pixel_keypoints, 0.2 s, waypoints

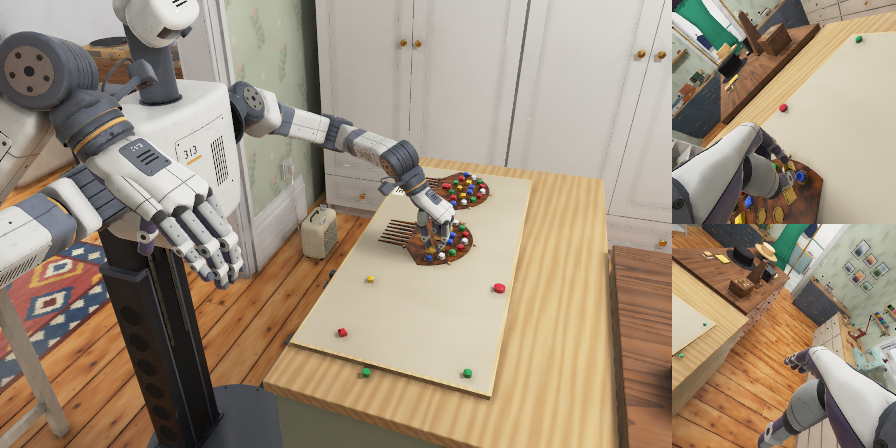R -161 34 568, 4 85 52, 92 17 -34, 96, tips 15 -12 123, 21 106 124, 4 106 125, -13 107 122, -28 104 102. L 234 50 1248, 4 86 51, -84 -25 48, 2, tips 15 -36 124, 15 -60 125, 7 -45 63, -10 -42 56, -22 -42 51. Base. Camera 759, -4 -85 -52

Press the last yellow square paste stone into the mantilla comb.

R330394501 L605456527599519523605521527t502486495i502514495m500500500r500499500l501501500 B500500500
